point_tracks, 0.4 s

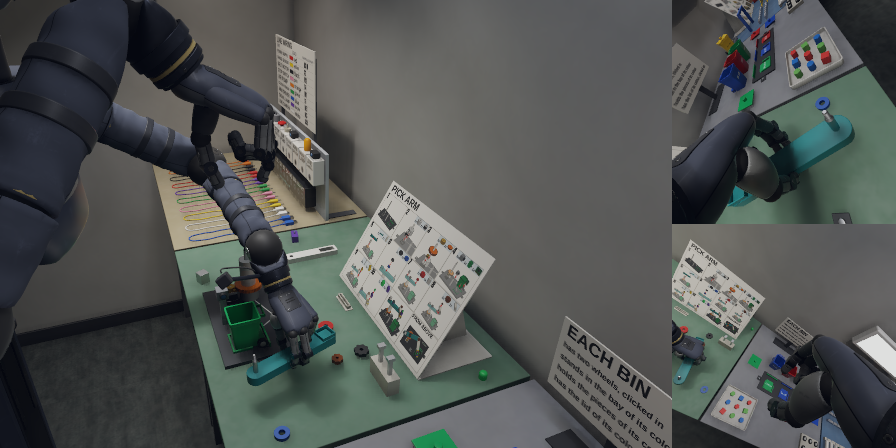R -113 -58 604, -1 88 47, 93 -16 33, 23, tips 14 21 124, 15 74 125, 6 43 74, -10 40 66, -21 39 59. L -92 262 1028, -1 88 47, -63 -37 69, 30, tips 15 -24 124, 23 -69 126, 6 -69 125, -10 -42 56, -22 -42 51. Base. Camera 788, 1 -88 -47
0: (230.6, 69.7, 0.548)
1: (220.9, 176.2, 0.597)
2: (256.8, 171.4, 0.611)
3: (0.014, 0.021, 0.124)
4: (0.015, 0.074, 0.125)
5: (0.006, 0.043, 0.074)
6: (-0.010, 0.040, 0.066)
7: (-0.021, 0.039, 0.059)
10: (287.4, 305.3, 0.972)
11: (282.5, 346.9, 1.045)
12: (296.6, 360.5, 1.010)
13: (0.015, -0.024, 0.124)
14: (0.023, -0.069, 0.126)
15: (0.006, -0.069, 0.125)
16: (-0.010, -0.042, 0.056)
17: (-0.022, -0.042, 0.051)
base: (0.000, 0.000, 0.000)

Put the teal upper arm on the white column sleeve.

0: (230.5, 70.0, 0.547)
1: (220.7, 176.6, 0.596)
2: (256.9, 171.7, 0.610)
3: (0.015, 0.021, 0.124)
4: (0.015, 0.073, 0.125)
5: (0.006, 0.044, 0.073)
10: (279.0, 275.6, 1.000)
11: (274.4, 321.0, 1.065)
12: (287.8, 327.2, 1.048)
13: (0.018, -0.056, 0.113)
14: (0.021, -0.052, 0.121)
15: (0.005, -0.054, 0.119)
16: (-0.011, -0.042, 0.056)
17: (-0.021, -0.041, 0.052)
